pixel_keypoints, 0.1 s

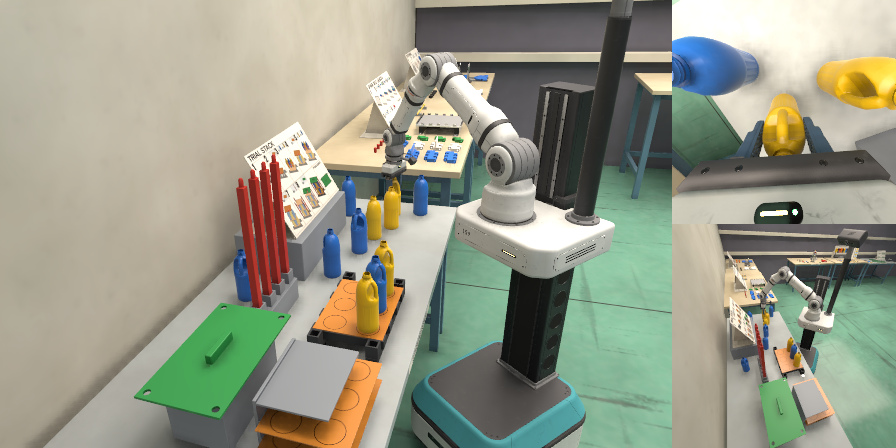R 231 -131 2000, 5 90 43, -62 37 -69, 54. Base. Camera 868, -5 -90 -43

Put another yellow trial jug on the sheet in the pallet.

R557400496561439494553447498
